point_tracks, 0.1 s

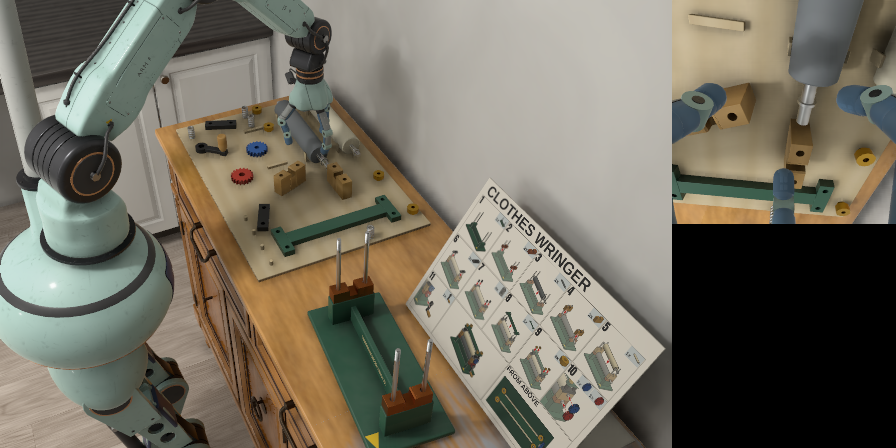R -53 -195 1655, 2 79 62, 100 -4 3, 86, tips 0 -53 147, 43 25 147, -43 25 146. Base. Camera 1061, 1 -74 -67
0: (309.6, 89.8, 1.581)
1: (288.4, 138.2, 1.654)
2: (334.8, 136.4, 1.657)
3: (0.000, -0.053, 0.147)
4: (0.043, 0.025, 0.147)
5: (-0.043, 0.025, 0.146)
base: (0.000, 0.000, 0.000)

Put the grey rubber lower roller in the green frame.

0: (306.6, 77.6, 1.626)
1: (286.8, 126.5, 1.694)
2: (329.6, 120.8, 1.712)
3: (0.000, -0.050, 0.147)
4: (0.040, 0.023, 0.147)
5: (-0.040, 0.023, 0.147)
